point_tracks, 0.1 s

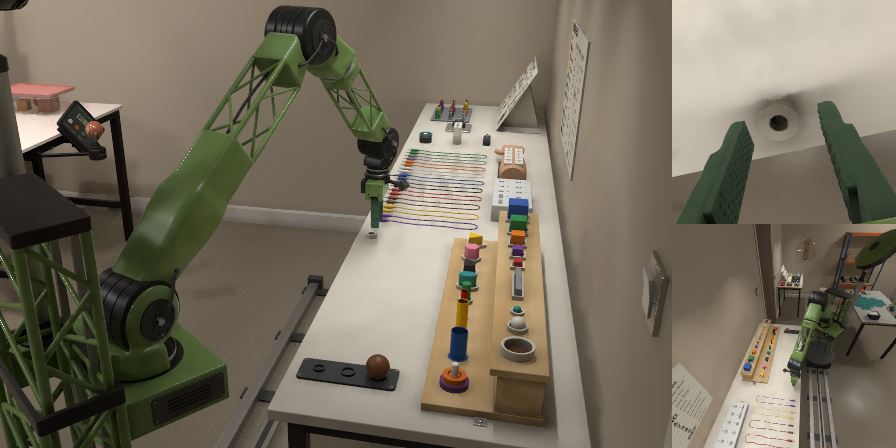R 116 -2 2033, 0 92 38, -23 37 -90, 48. Base. Camera 826, 0 -92 -38
0: (376.5, 182.5, 1.987)
1: (377.8, 217.8, 2.064)
2: (373.6, 226.6, 2.003)
base: (0.000, 0.000, 0.000)

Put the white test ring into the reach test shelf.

0: (371.8, 185.3, 2.002)
1: (373.2, 220.3, 2.079)
2: (368.8, 229.1, 2.018)
